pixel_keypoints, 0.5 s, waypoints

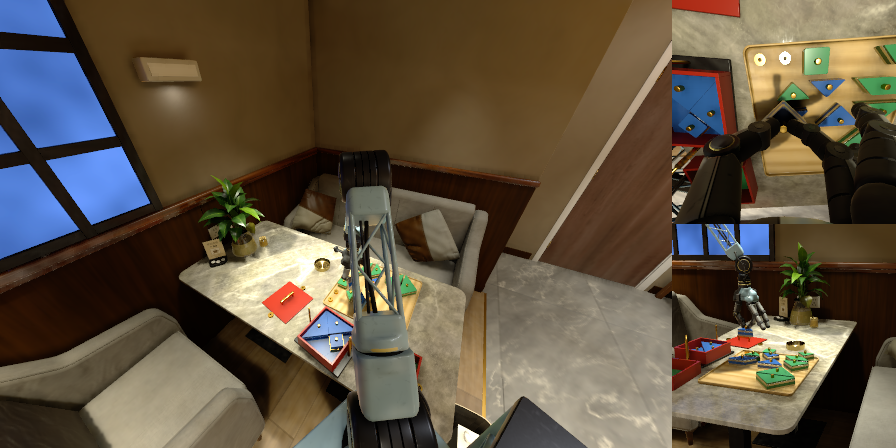R 76 264 1115, 0 83 55, 59 -45 67, 7, tips 0 -17 176, 30 97 176, 0 14 178, -30 107 171. Base. Camera 1021, 0 -84 -55

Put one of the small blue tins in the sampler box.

R513580361512610373514607365t500507497i500499500m500486494r500502499 B500500500
